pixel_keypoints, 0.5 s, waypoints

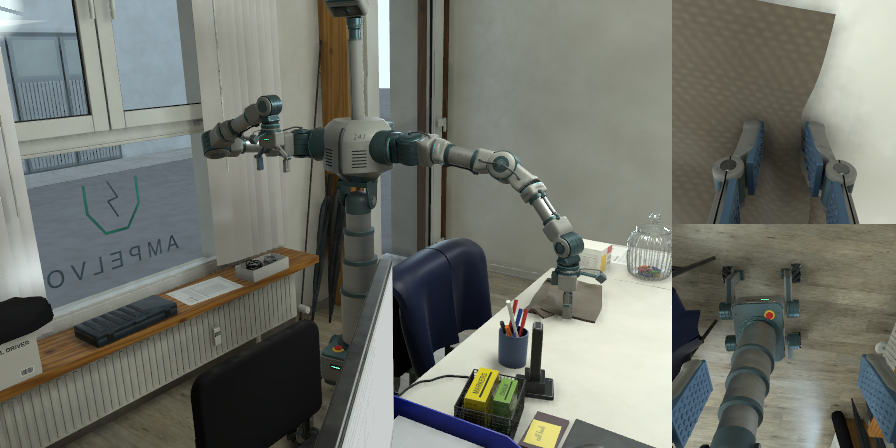R -211 -179 1983, 3 96 28, -87 -11 48, 96. L 715 270 1812, 11 95 31, -41 32 -85, 28. Base. Camera 1539, -4 -96 -27

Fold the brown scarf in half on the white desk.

R435367500 L729574505728630509729624500 B500500500
